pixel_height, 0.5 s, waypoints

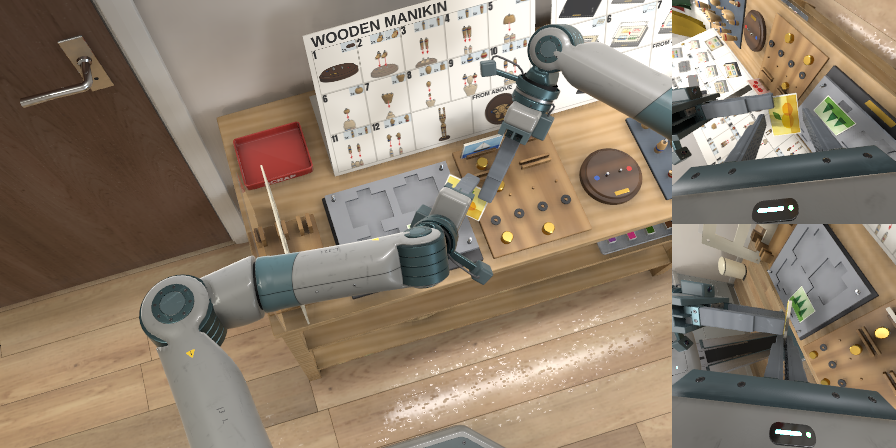R 206 1080 456, -34 71 -62, 34 71 62, 4. L 163 1087 446, 35 71 62, -34 71 -62, 68. Base. Camera 1233, -5 94 35, 100 5 0

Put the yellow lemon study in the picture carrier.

R487192154500500500496 L462198144500499500479 B500500500
